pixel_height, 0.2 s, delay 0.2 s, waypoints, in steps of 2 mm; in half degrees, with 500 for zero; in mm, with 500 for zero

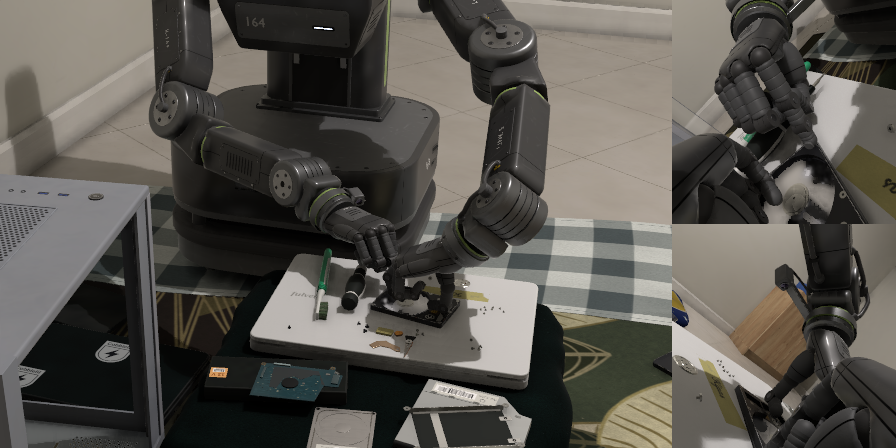R 91 658 1221, 38 81 -45, 52 -59 -61, 0, tips 18 37 67, 14 40 105, 5 36 62, -8 34 56, -19 32 50. L 120 667 1161, -7 100 3, 92 8 -39, 17, tips 14 -19 90, 14 -60 91, 6 -36 62, -8 -34 55, -18 -33 50. Camera 891, 1 43 90, 100 -2 0

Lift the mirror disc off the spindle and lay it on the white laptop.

R390285111500500500500t500501500i501498500m500500501r500500500l500500500 L414311108499500499501t500500501i500499500m500500500r500500500l501501500
